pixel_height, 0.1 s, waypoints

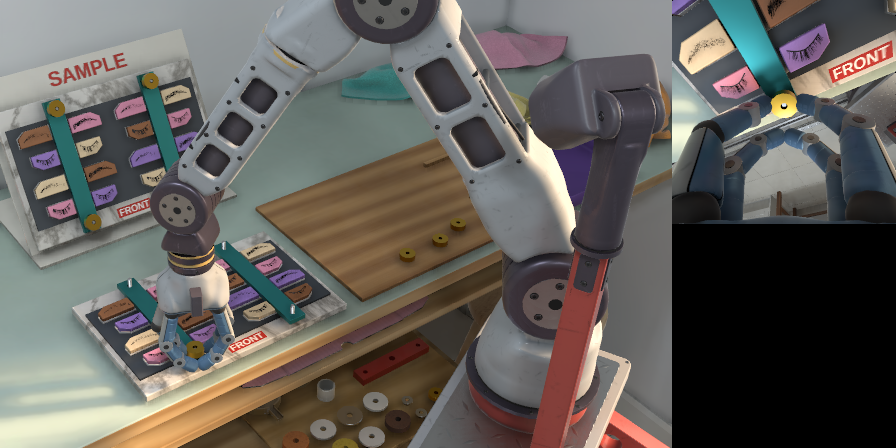R -139 1005 1069, 2 100 -7, 97 0 22, 19, tips 18 -17 147, 18 18 147, -18 7 143, -18 -6 143. Base. Camera 1051, 3 59 81, 100 -5 0

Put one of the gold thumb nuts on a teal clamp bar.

R192353046500521500501t500499500i500500499m500501500r500499500 B500500500
